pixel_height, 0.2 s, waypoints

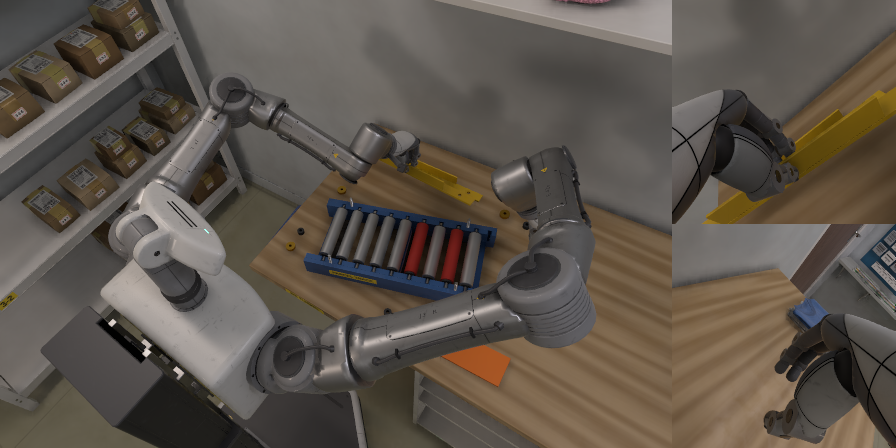R 365 918 568, 0 100 0, 95 0 -30, 43, tips 14 21 134, 25 81 135, 7 80 135, -11 44 71. L 79 970 884, 5 99 10, -66 10 -74, 0, tips 17 -43 133, 27 -57 135, 7 -56 136, -11 -46 60. Base. Camera 1103, -10 80 59, 99 12 0

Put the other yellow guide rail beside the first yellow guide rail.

R549244185500500500499t500500500i500500500r500500500 L407164117501505499501t501463480i495517492m498522486r500500500 B500500500
